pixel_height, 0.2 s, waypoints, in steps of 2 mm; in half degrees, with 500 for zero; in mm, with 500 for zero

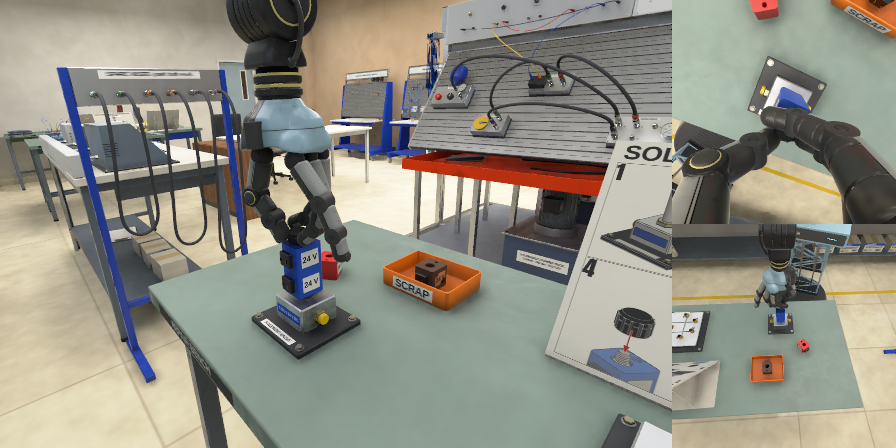R -71 174 485, 0 100 0, 89 0 -46, 15, tips 0 -17 174, 30 -14 167, 0 22 177, -30 95 176. Camera 1135, -1 33 95, 100 4 0

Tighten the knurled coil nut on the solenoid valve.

R295227481500501500495t500499500i500501500m500501500r500501500
